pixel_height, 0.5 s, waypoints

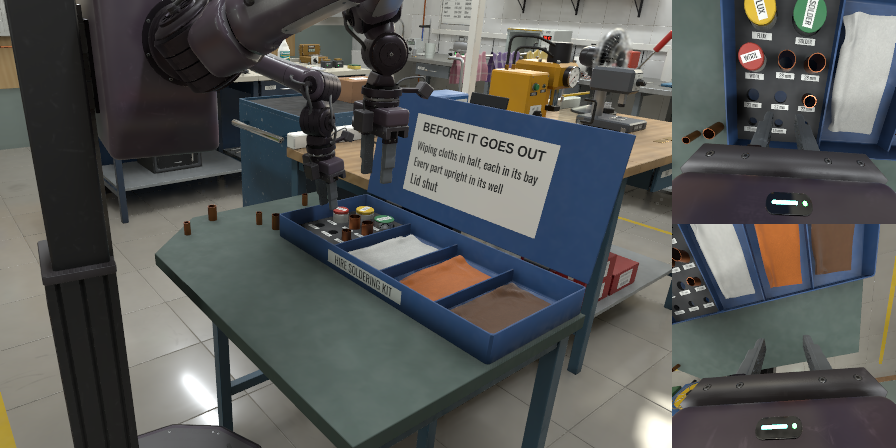R 82 280 951, -1 100 0, 49 1 -87, 53. L -5 453 1264, 14 98 10, 60 0 -80, 30. Base. Camera 562, 1 37 93, 100 -3 0

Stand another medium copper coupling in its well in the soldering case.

R375170282500500500500 L276195091501500501512 B500500500
